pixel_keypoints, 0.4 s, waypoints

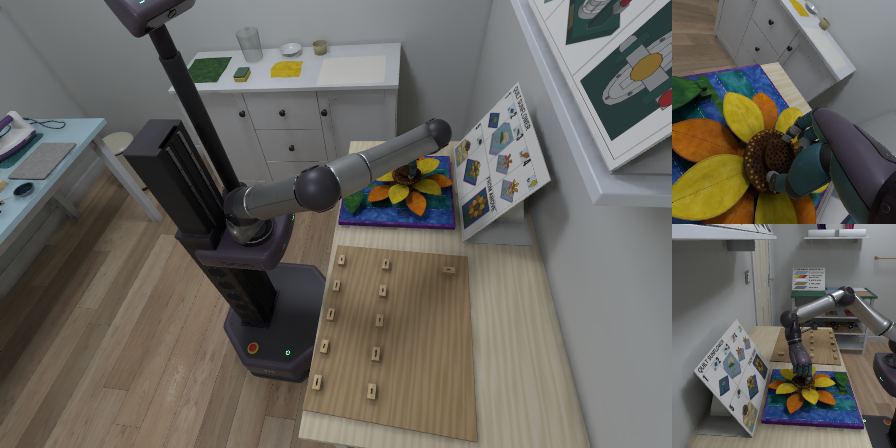R 226 -173 1109, 11 63 77, -30 -72 63, 28, tips 16 17 124, 15 76 125, 7 44 67, -10 40 60, -21 40 54. Base. Camera 883, -11 -62 -78

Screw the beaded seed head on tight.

R572372499567422507572413493t500515497i501484497m500500497r500501497l500501498 B500500500
